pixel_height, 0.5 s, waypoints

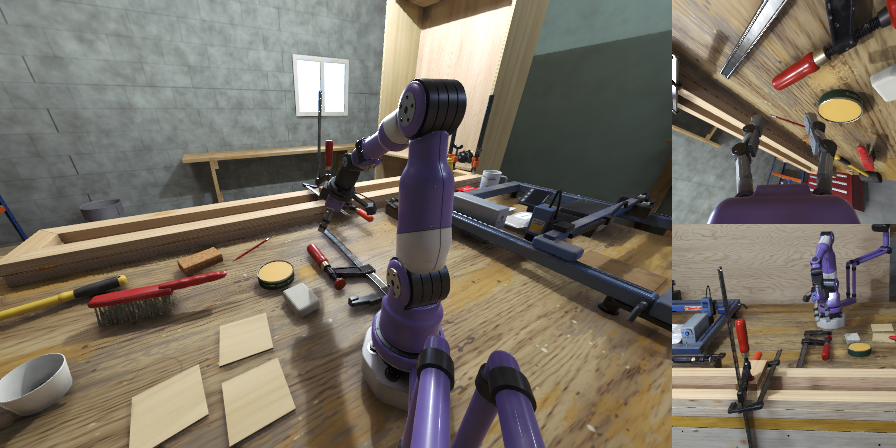R -31 286 612, -34 86 37, -25 30 -92, 50. Camera 438, 0 43 90, 100 0 0

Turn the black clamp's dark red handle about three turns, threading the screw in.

R321229123452574533500
